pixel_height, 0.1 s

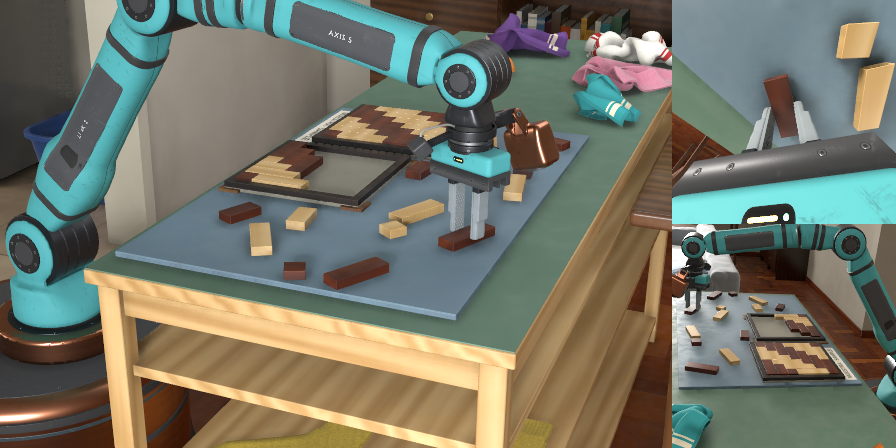R 182 581 1407, 0 100 0, -66 0 75, 29. Camera 612, 0 38 93, 100 1 0

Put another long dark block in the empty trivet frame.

R466221038500500500472
